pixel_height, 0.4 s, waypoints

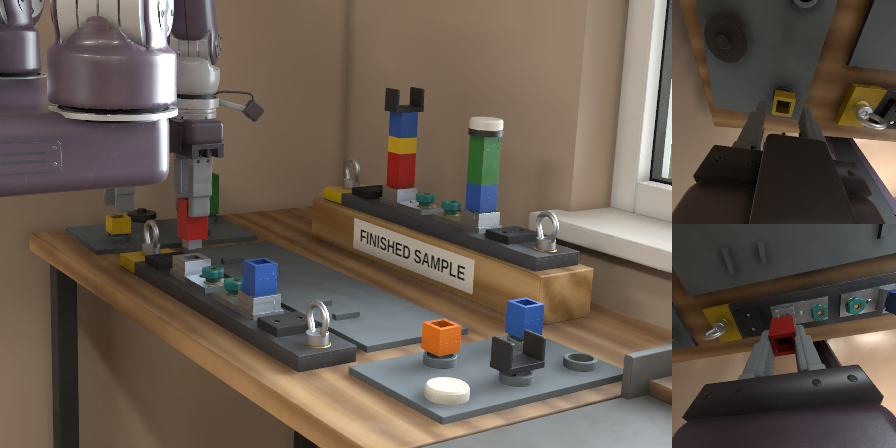R -189 324 1531, 0 100 0, 55 0 -84, 32. L -337 371 1764, 0 100 0, 49 0 -87, 48. Base. Camera 448, 1 22 98, 100 -4 0

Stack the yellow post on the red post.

R190210115500499500469 L117209060 B500500500
